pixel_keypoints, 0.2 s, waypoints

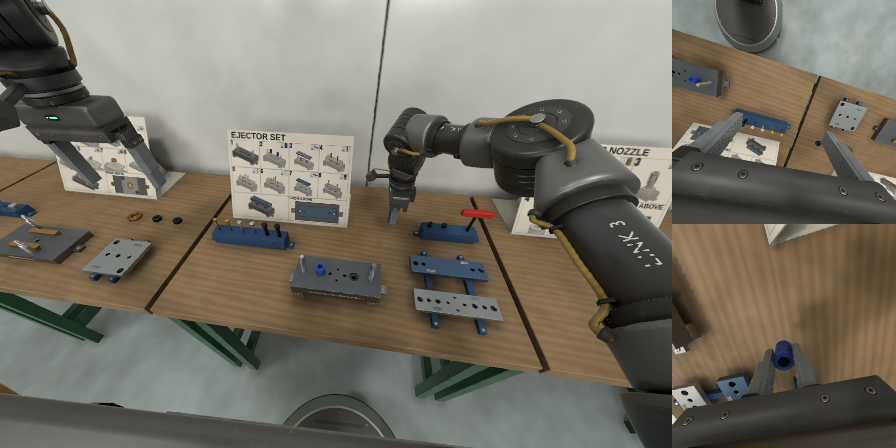R 178 -23 707, 0 70 72, 14 -71 69, 24. L -361 -79 380, 0 70 72, -100 -6 6, 110. Base. Camera 579, 0 -70 -72

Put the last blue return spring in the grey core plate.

R554448460547500468547489460 L226314500
